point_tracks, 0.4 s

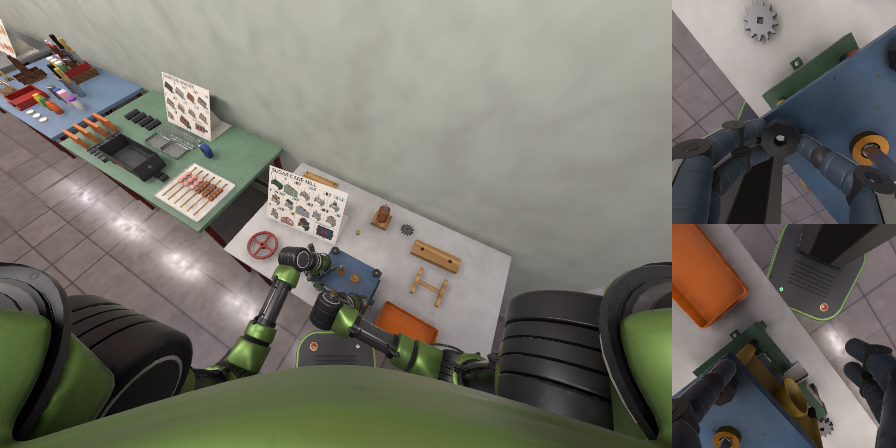R 50 318 817, 6 52 85, -89 42 -19, 99, tips 0 -53 147, 12 62 146, -12 62 146. L -60 199 894, -1 51 86, 95 -28 17, 20, tips 0 18 144, 12 -23 146, -12 -17 145. Base. Head 0 60. Camera 1095, 0 -50 -86
0: (348.7, 305.0, 0.715)
1: (363.3, 304.2, 0.828)
2: (334.2, 320.6, 0.805)
3: (0.000, -0.053, 0.147)
4: (0.012, 0.062, 0.146)
5: (-0.012, 0.062, 0.146)
10: (318.0, 262.9, 0.791)
11: (324.6, 272.4, 0.898)
12: (314.7, 275.7, 0.891)
13: (0.000, 0.018, 0.144)
14: (0.012, -0.023, 0.146)
15: (-0.012, -0.017, 0.145)
base: (0.000, 0.000, 0.000)
head: (-0.001, 1.046)

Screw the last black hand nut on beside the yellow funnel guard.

0: (348.7, 305.4, 0.714)
1: (363.1, 302.8, 0.831)
2: (333.7, 322.3, 0.802)
3: (0.000, -0.061, 0.146)
4: (0.012, 0.063, 0.147)
5: (-0.012, 0.062, 0.147)
10: (317.3, 262.6, 0.792)
11: (322.3, 272.1, 0.899)
12: (316.0, 274.2, 0.895)
13: (0.000, -0.011, 0.128)
14: (0.012, 0.003, 0.136)
15: (-0.012, 0.005, 0.135)
head: (0.000, 1.046)
